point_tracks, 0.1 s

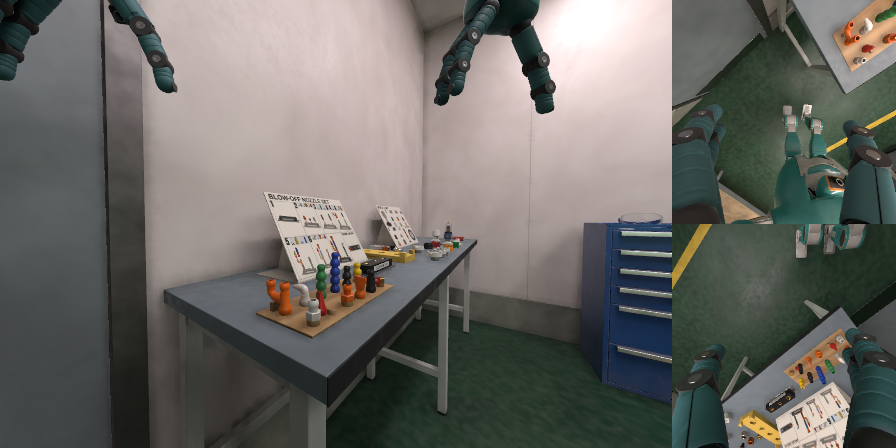R 205 -162 281, 0 100 3, -97 1 -23, 126, tips 0 -75 146, 12 74 147, -12 74 147. L -261 -161 231, 0 100 3, 97 -1 23, 126, tips 0 75 145, 12 -74 147, -12 -74 147. Base. Head -13 2. Camera 184, 0 -100 -3
0: (500.2, -4.4, 0.278)
1: (542.8, 100.5, 0.298)
2: (448.3, 86.2, 0.265)
3: (0.000, -0.075, 0.146)
4: (0.012, 0.074, 0.147)
5: (-0.012, 0.074, 0.147)
10: (77.5, -53.6, 0.227)
11: (162.5, 76.9, 0.247)
12: (-13.1, 55.2, 0.214)
13: (0.000, 0.075, 0.145)
14: (0.012, -0.074, 0.147)
15: (-0.012, -0.074, 0.147)
base: (0.000, 0.000, 0.000)
head: (-0.228, 0.027)

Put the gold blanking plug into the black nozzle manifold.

0: (500.3, -3.4, 0.279)
1: (542.6, 101.3, 0.299)
2: (448.4, 86.9, 0.266)
10: (79.3, -52.1, 0.228)
11: (163.6, 77.6, 0.248)
12: (-11.1, 55.9, 0.215)
base: (0.012, -0.035, 0.056)
